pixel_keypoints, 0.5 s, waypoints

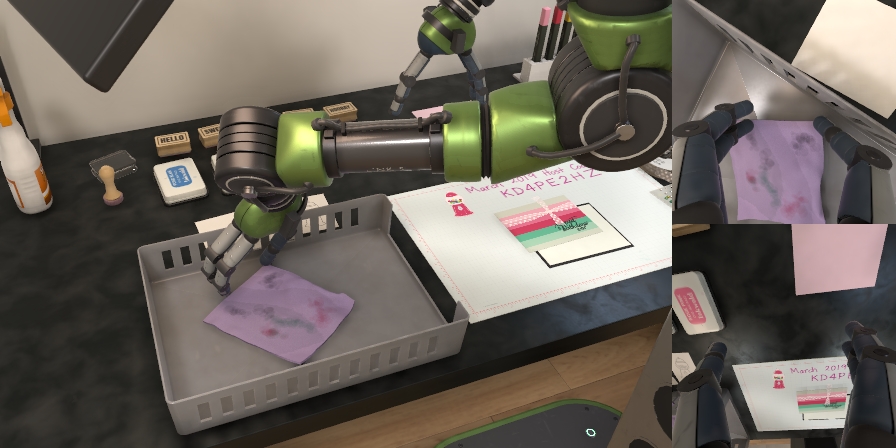R 166 -202 1072, -2 77 64, 95 -19 26, 126, tips 0 -75 146, 12 74 147, -12 74 147. L -120 57 866, -36 68 64, 64 -31 70, 66, tips 0 42 145, 12 -41 147, -12 -41 146. Camera 623, 0 -77 -63

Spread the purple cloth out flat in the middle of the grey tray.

R610209501 L442458479439539483387575478t500502500i500500500m500499500
